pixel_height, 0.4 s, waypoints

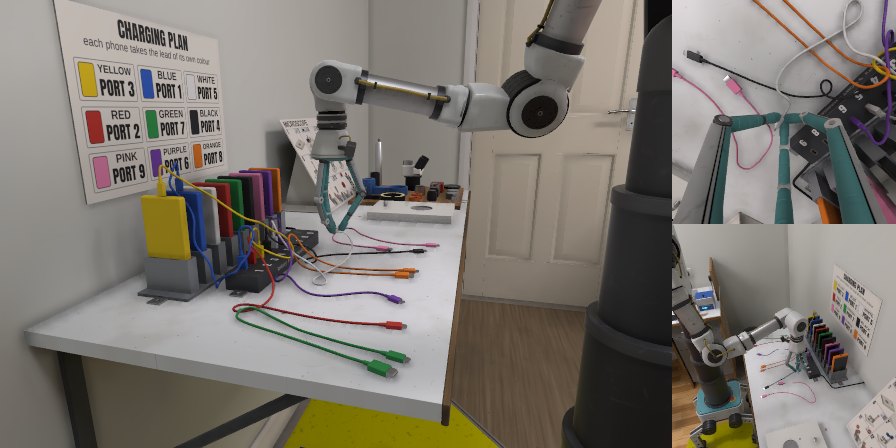R -7 237 886, 1 100 1, -100 0 10, 0, tips 0 -11 197, 4 2 199, -3 2 199. Base. Camera 286, 0 25 97, 100 2 0

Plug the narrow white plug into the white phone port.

R333227049499416501554t500530487i461478475m540477474 B500500500
